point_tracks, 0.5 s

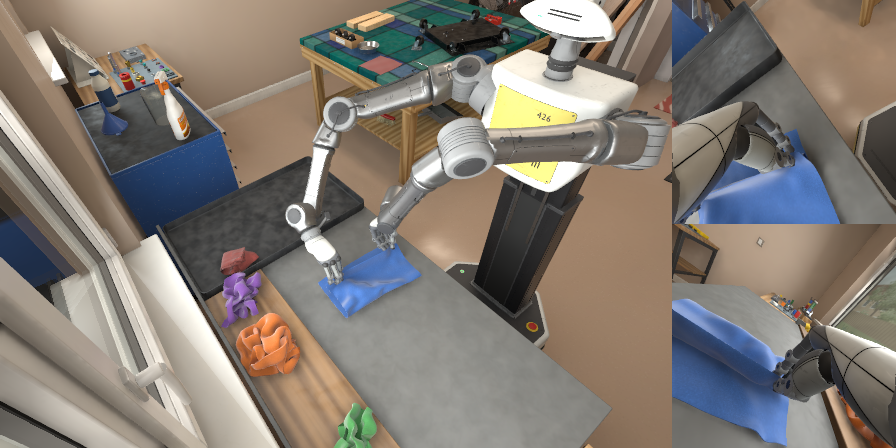R 4 172 1242, 26 85 45, 47 30 -83, 0, tips 17 41 135, 27 55 136, 7 58 137, -11 51 131. L 184 70 1325, 29 83 48, 59 24 -77, 0, tips 17 -43 136, 24 -59 136, 7 -56 138, -11 -52 132. Base. Camera 1061, -7 -69 -72
0: (326.1, 245.6, 1.188)
1: (334.7, 275.5, 1.251)
2: (337.7, 278.1, 1.234)
3: (0.017, 0.041, 0.135)
4: (0.027, 0.055, 0.136)
5: (0.007, 0.058, 0.137)
6: (-0.011, 0.051, 0.131)
10: (380.7, 213.9, 1.267)
11: (391.1, 244.4, 1.317)
12: (387.0, 242.7, 1.332)
13: (0.017, -0.043, 0.136)
14: (0.024, -0.059, 0.136)
15: (0.007, -0.056, 0.138)
16: (-0.011, -0.052, 0.132)
base: (0.000, 0.000, 0.000)

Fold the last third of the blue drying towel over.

0: (321.3, 245.2, 1.224)
1: (331.1, 275.5, 1.279)
2: (333.8, 277.6, 1.262)
3: (0.020, 0.064, 0.125)
4: (0.022, 0.041, 0.130)
5: (0.006, 0.048, 0.132)
10: (374.3, 213.9, 1.302)
11: (386.5, 244.1, 1.344)
12: (382.6, 242.8, 1.360)
13: (0.020, -0.070, 0.125)
14: (0.022, -0.045, 0.130)
15: (0.006, -0.045, 0.132)
16: (-0.011, -0.051, 0.132)
